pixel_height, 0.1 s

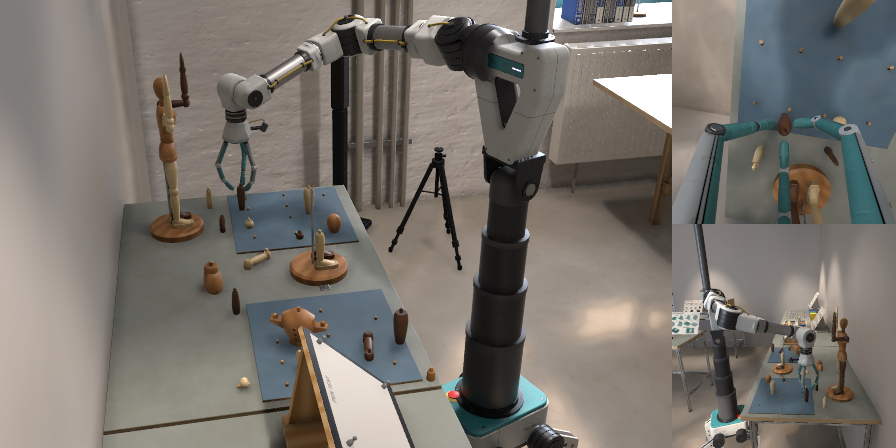R -284 971 2074, -1 100 1, -15 1 -99, 34, tips 0 -23 200, 20 12 199, -21 12 199. Base. Camera 1050, 0 47 88, 100 0 0

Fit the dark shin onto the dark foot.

R240189065500500500501t500500500i500500500m500500500 B500500500
